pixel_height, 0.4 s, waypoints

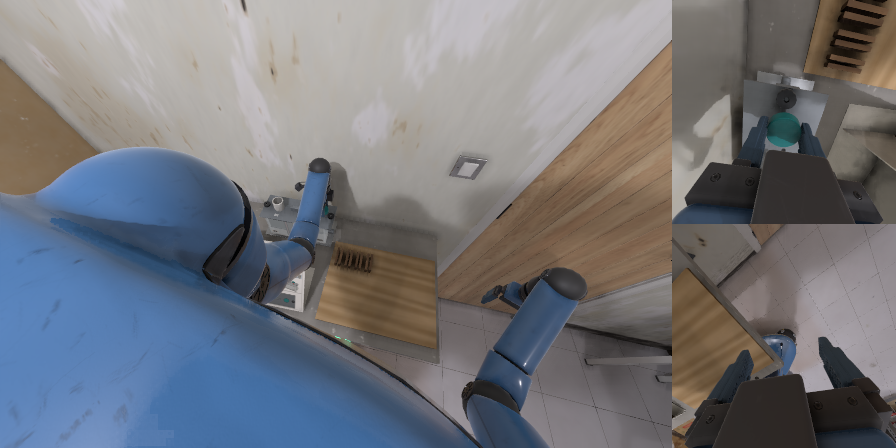R 516 720 180, 0 100 0, 79 0 -62, 94. L -55 749 599, 0 100 0, -23 0 -97, 44. Base. Head 38 55. Camera 936, 0 82 57, 100 0 0

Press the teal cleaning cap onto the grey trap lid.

R502309216 L322209183500500500490 B500500500
